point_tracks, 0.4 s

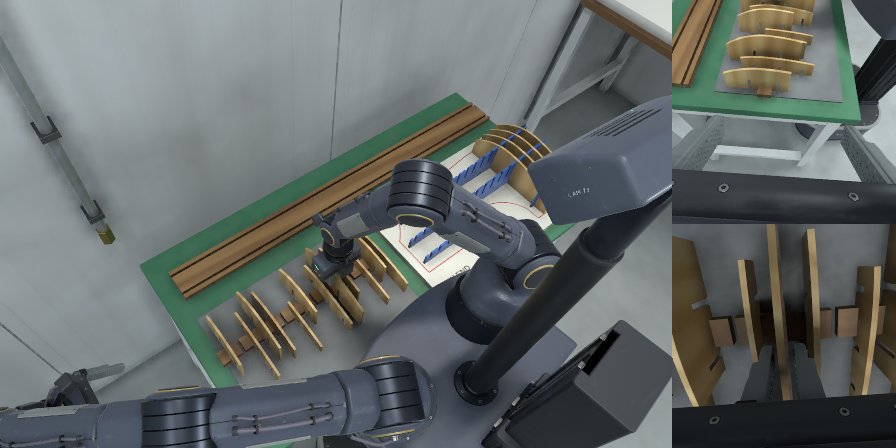R -5 132 1280, -6 56 83, 79 -48 38, 17. L -375 313 948, 57 -1 82, 61 67 -42, 110. Base. Camera 1191, 5 -56 -83
0: (336.3, 251.2, 1.181)
1: (327.1, 280.2, 1.273)
2: (339.1, 272.4, 1.287)
10: (64.3, 414.8, 0.850)
11: (146.1, 424.1, 0.921)
12: (114.6, 366.3, 0.975)
base: (0.000, 0.000, 0.000)

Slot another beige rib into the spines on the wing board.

0: (336.2, 251.3, 1.181)
1: (328.3, 279.5, 1.274)
2: (338.0, 273.2, 1.286)
